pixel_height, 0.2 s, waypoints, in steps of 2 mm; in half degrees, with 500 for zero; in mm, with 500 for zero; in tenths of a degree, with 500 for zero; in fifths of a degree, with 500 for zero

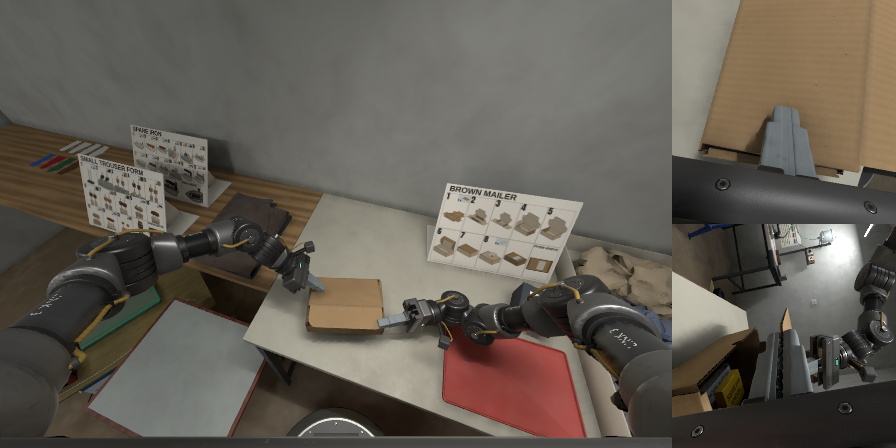R 123 679 254, -98 0 -20, 0 -100 -3, 2. L -49 694 368, 65 75 -13, -4 -13 -99, 0. Base. Head 0 48. Camera 1619, 0 74 67, 100 0 0

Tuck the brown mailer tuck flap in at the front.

R380323463541501498498 L319287462500500500504 B500500500
